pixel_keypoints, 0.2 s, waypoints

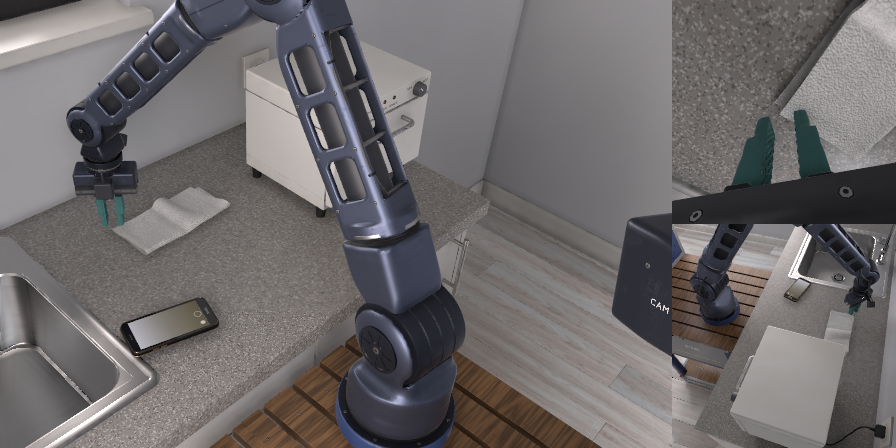R -441 -11 1419, -6 78 62, 99 -3 14, 19. Camera 934, 7 -79 -61

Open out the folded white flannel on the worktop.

R274419506271493506291493506
